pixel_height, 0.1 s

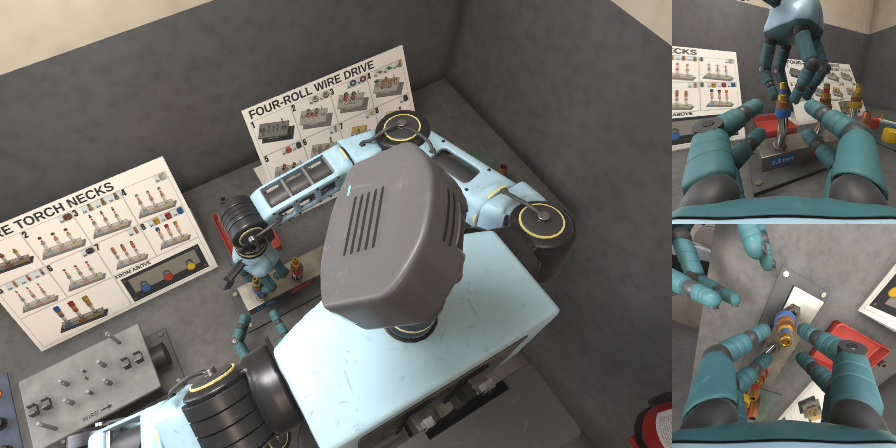R -171 933 420, 0 100 0, -83 0 56, 27, tips 18 -22 131, 19 21 131, -19 22 131, -19 -22 131. L -173 959 336, -11 -22 97, 99 0 11, 42, tips 19 29 131, 19 -30 132, -19 -29 131, -19 29 131. Base. Camera 1079, -2 86 50, 100 2 0

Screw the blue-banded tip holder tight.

R258273145500448500501t500500500i500500500m500499500r500500500 L259318120500500500499t500500500i500500500m500500500r500500500 B500500500
